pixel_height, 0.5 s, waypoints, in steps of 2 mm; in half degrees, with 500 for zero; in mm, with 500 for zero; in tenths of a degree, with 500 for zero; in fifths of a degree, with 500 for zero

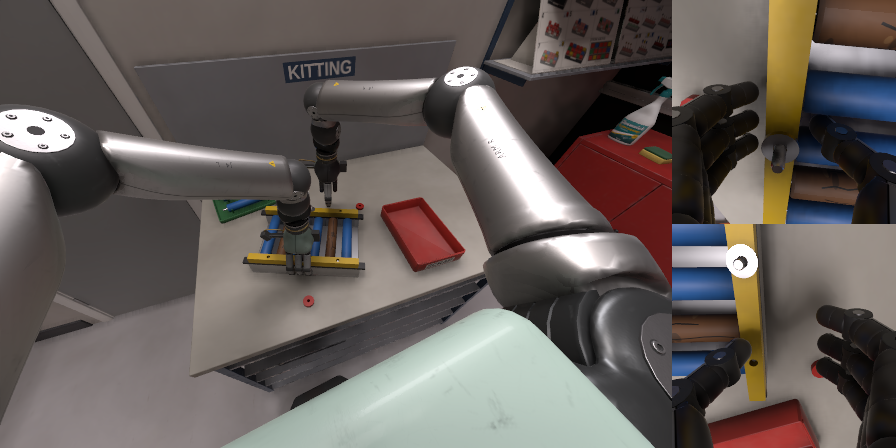R -25 506 568, 0 100 5, -3 -5 100, 50, tips 0 -35 145, 23 32 147, 0 33 146, -23 33 147. L -95 568 347, 0 100 -7, 6 7 100, 38, tips 0 29 145, 23 -27 147, 0 -27 147, -23 -27 147. Base. Head -23 49. Camera 1479, 0 76 66, 100 0 0

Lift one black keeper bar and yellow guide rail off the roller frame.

R310200486503509500501t500500500i500500500m500500500r500499500 L302261456499500500501t500500500i500500500m500501500r500500500 B500500500
